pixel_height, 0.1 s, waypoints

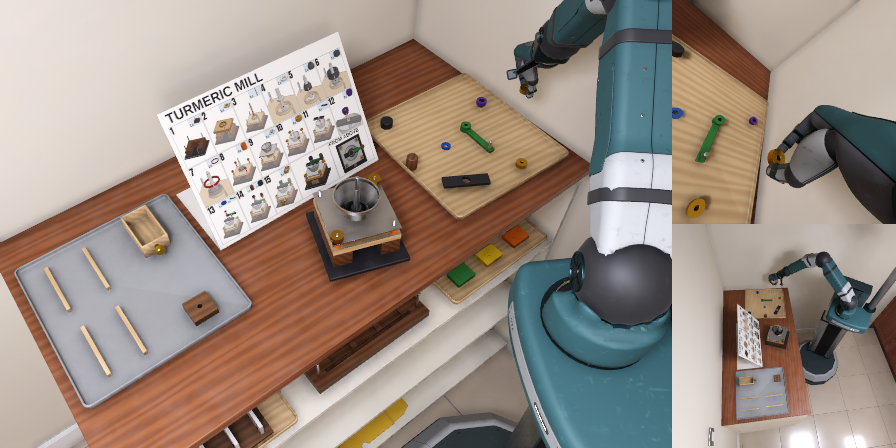R 396 851 1040, 20 98 4, -15 -1 99, 10, tips 15 29 124, 15 63 125, 6 45 63. Base. Camera 1029, -1 78 62, 100 1 0

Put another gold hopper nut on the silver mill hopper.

R531084197499501500490t500510497i501490497m500500500 B500500500
